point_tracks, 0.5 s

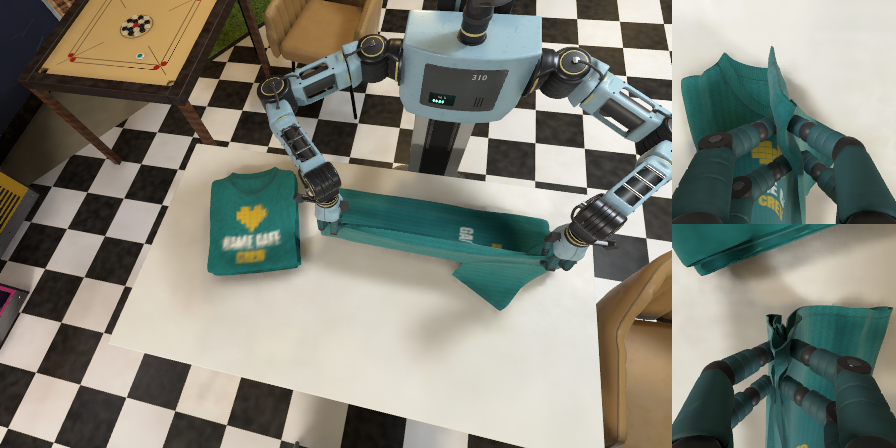R -10 -7 1038, 9 42 90, 21 -89 39, 0, tips 18 -8 130, 19 9 129, -19 2 126, -19 -17 128. L 550 82 939, 9 42 90, -21 89 -39, 0, tips 19 8 130, 19 -8 130, -19 5 127, -19 20 129. Base. Camera 1064, -10 -41 -91
0: (326.6, 200.2, 0.930)
1: (330.8, 223.6, 1.034)
2: (332.3, 217.2, 1.042)
3: (0.018, -0.008, 0.130)
4: (0.019, 0.009, 0.129)
5: (-0.019, 0.002, 0.126)
6: (-0.019, -0.017, 0.128)
10: (573.8, 237.2, 0.830)
11: (550.6, 258.9, 0.935)
12: (550.5, 251.6, 0.942)
13: (0.019, 0.008, 0.130)
14: (0.019, -0.008, 0.130)
15: (-0.019, 0.005, 0.127)
16: (-0.019, 0.020, 0.129)
base: (0.000, 0.000, 0.000)

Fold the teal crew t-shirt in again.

0: (329.0, 174.6, 0.905)
1: (333.0, 200.9, 1.010)
2: (334.6, 194.6, 1.017)
3: (0.018, 0.021, 0.111)
4: (0.019, -0.030, 0.098)
5: (-0.019, -0.027, 0.102)
6: (-0.019, 0.016, 0.108)
10: (585.1, 209.1, 0.803)
11: (559.9, 234.4, 0.908)
12: (559.7, 227.1, 0.916)
13: (0.019, -0.021, 0.111)
14: (0.019, 0.031, 0.099)
15: (-0.019, 0.035, 0.098)
16: (-0.019, -0.017, 0.107)
